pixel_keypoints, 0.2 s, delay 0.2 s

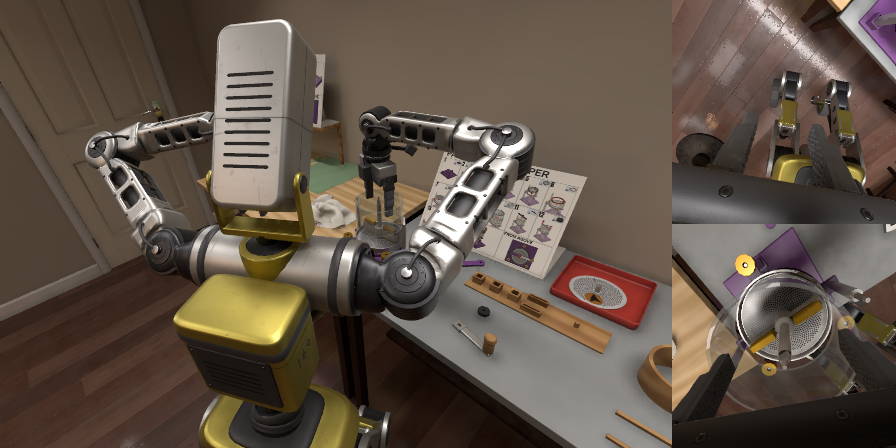R 111 -57 871, 10 84 54, 35 47 -81, 100. L -200 -35 802, 10 84 54, 93 11 -35, 48. Base. Camera 704, -10 -84 -54

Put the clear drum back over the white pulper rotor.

R540422522532467523553500518 L404407500 B500500500
